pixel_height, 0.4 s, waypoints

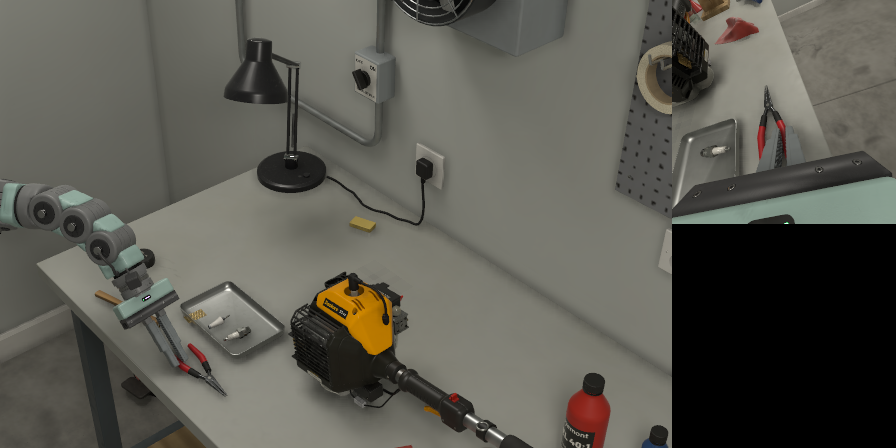R -309 1357 1450, 48 75 -45, -77 13 -62, 9. Base. Camera 1379, 0 58 81, 100 1 0

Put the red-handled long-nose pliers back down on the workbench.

R177358019500500500513 B500500500
